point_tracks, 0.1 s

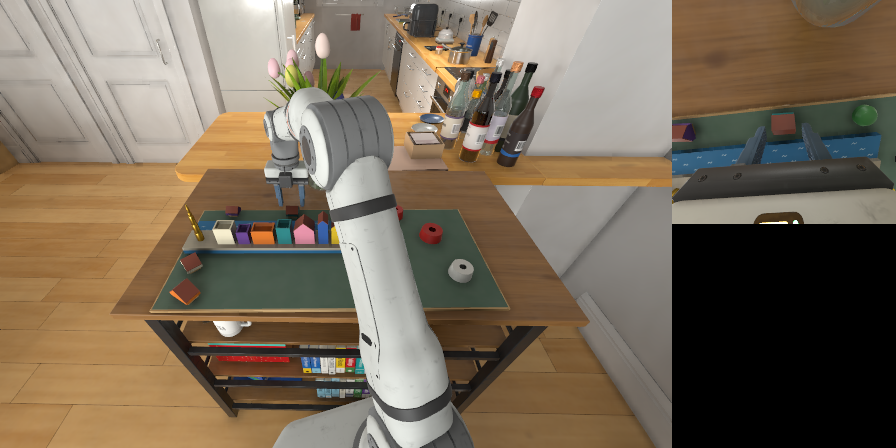R -127 -65 811, 0 74 67, 100 1 -1, 50. Base. Head -15 42. Camera 553, 0 -74 -67
0: (285.8, 163.5, 0.731)
1: (278.5, 200.2, 0.812)
2: (302.9, 200.4, 0.811)
base: (0.000, 0.000, 0.000)
head: (-0.263, 0.732)

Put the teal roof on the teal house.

0: (286.5, 169.3, 0.742)
1: (279.2, 204.9, 0.823)
2: (303.3, 205.2, 0.822)
